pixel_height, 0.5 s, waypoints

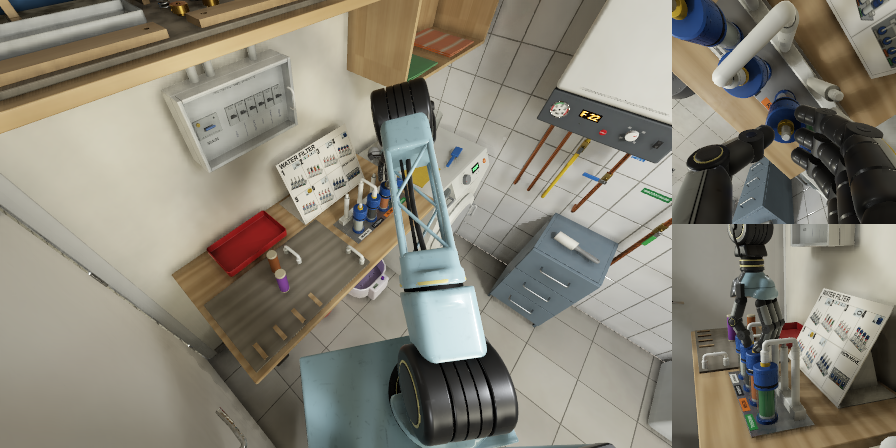R 227 858 920, 1 100 0, -6 0 100, 24, tips 0 -24 176, 30 21 178, 0 23 178, -30 21 178. Camera 1044, 0 78 62, 100 0 0

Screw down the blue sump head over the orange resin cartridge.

R388179186499388500498t500499500i500499500m500498500r500499500
